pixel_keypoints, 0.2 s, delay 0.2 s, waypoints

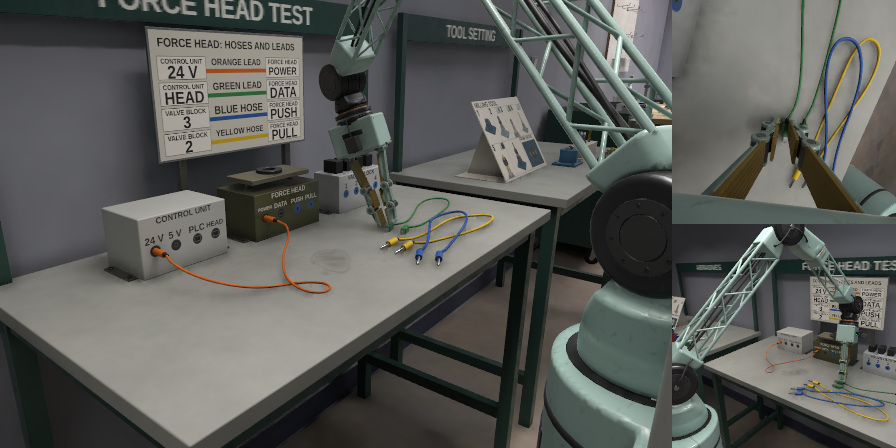R 120 -21 1259, 31 94 13, 85 -21 -49, 17. Camera 1234, 0 -96 -29

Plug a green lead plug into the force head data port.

R535420499543492500557488500
